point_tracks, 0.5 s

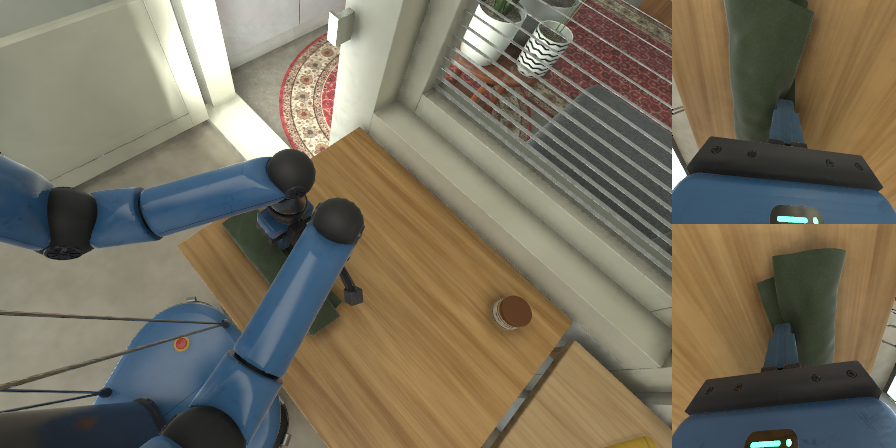R -42 111 678, -20 50 84, -73 49 -47, 0. L -112 36 706, -20 50 84, 73 -49 46, 0. Base. Camera 679, 9 -43 -90
0: (324.5, 253.0, 0.577)
1: (317.9, 275.9, 0.683)
2: (310.2, 281.6, 0.674)
10: (285.2, 209.2, 0.605)
11: (285.0, 237.6, 0.711)
12: (277.2, 242.6, 0.702)
base: (0.000, 0.000, 0.000)

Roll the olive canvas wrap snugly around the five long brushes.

0: (322.9, 254.3, 0.576)
1: (316.4, 277.1, 0.682)
2: (308.7, 282.8, 0.673)
10: (283.7, 210.1, 0.604)
11: (283.6, 238.5, 0.710)
12: (275.8, 243.4, 0.700)
